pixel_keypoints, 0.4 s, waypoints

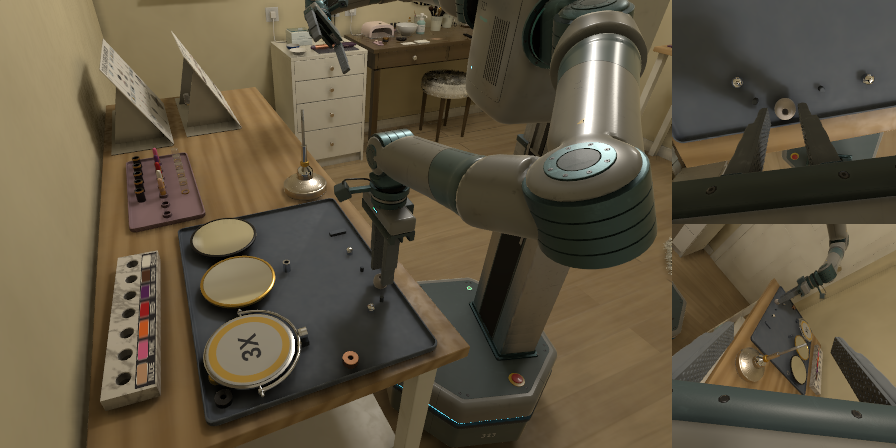R -11 -484 1202, 20 81 -55, -57 -36 -74, 128. L 92 93 845, 0 81 58, -33 -55 77, 37. Base. Camera 614, 0 -81 -58

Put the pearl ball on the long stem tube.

R487210500 L548509519538566517550594518 B500500500
